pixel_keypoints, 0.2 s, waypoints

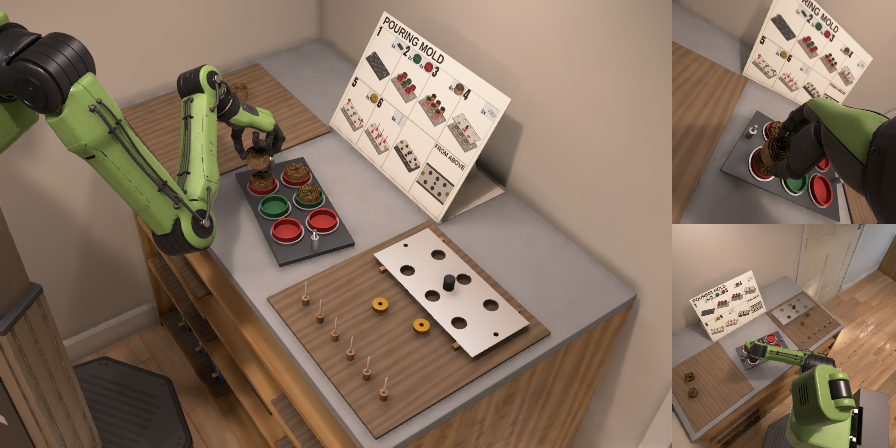R -167 -154 1609, -1 72 69, 94 -22 25, 41, tips 15 17 124, 24 73 125, 6 74 125, -10 42 56. Base. Camera 1120, 1 -72 -69

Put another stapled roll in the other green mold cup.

R417321499410394500432388498t501518497i499491498m500491497r500500500 B500500414
